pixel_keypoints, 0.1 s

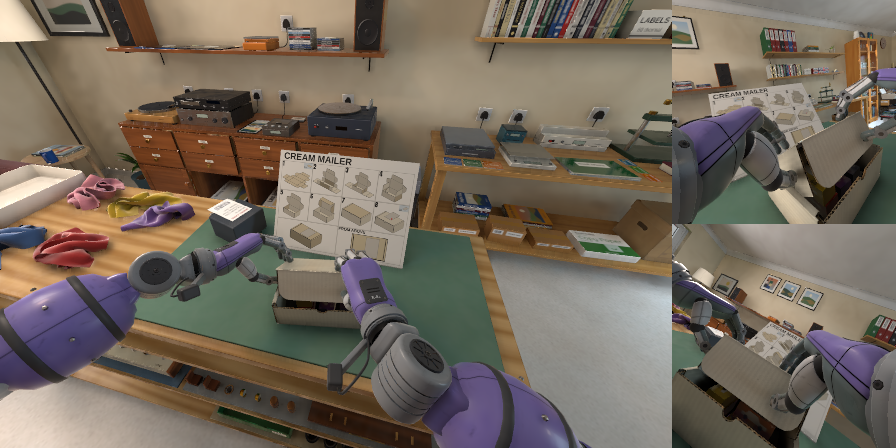R 15 109 492, -22 19 96, -13 -98 16, 36, tips 15 21 124, 21 73 126, 4 72 125, -13 72 122. L -117 94 546, 64 52 57, -39 86 -33, 34, tips 14 -22 124, 21 -70 125, 4 -71 125, -13 -72 122. Base. Head 0 38. Camera 1374, 0 -79 -62

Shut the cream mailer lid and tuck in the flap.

R525588526508608517505569519t499501500i500498499m500500500 L396524500440578502450548498t503498500i500500500m500500500 B500500500 E499500
